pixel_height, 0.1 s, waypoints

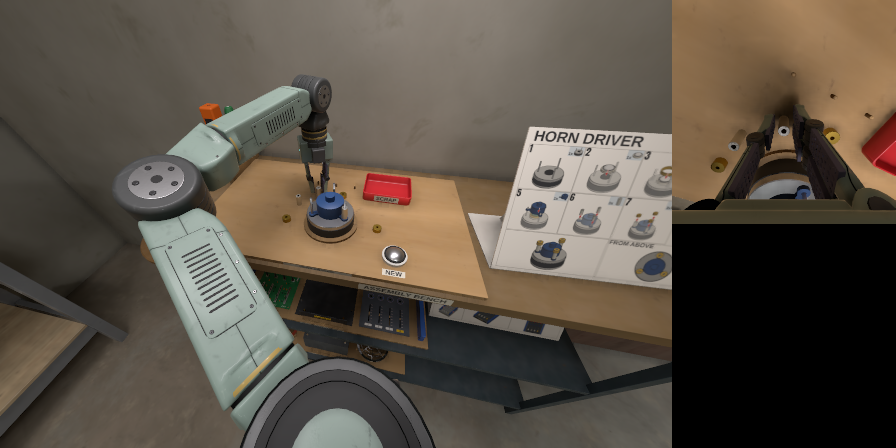R -54 391 556, 0 100 0, 96 0 26, 23. Base. Camera 437, 0 70 71, 100 0 0

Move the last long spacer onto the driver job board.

R316176077500502500500 B500500500
